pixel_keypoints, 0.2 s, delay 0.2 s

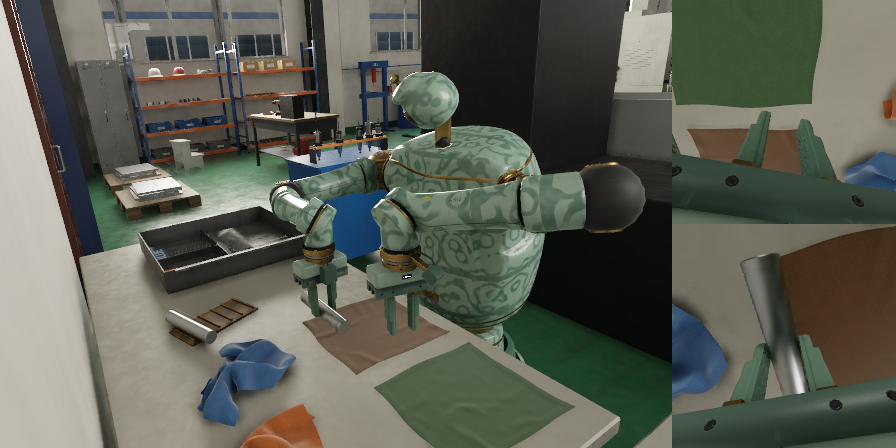R -28 187 989, 6 94 33, 85 -22 48, 32. L 119 182 799, 7 94 33, -95 16 -25, 30. Base. Camera 570, -7 -94 -32

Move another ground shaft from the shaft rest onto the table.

R483549500479627503495618498 L563558500 B465509502
